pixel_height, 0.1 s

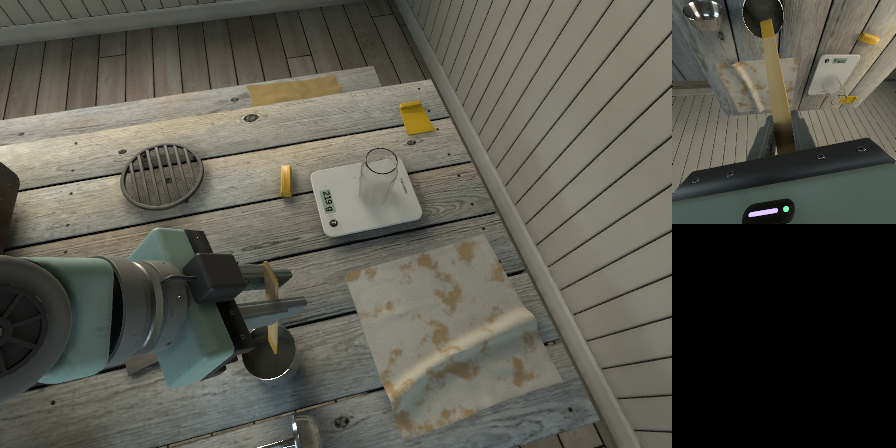R -42 387 117, 54 79 31, -49 0 87, 23. Camera 726, 3 89 46, 100 -3 0

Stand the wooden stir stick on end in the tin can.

R288299314499501500492
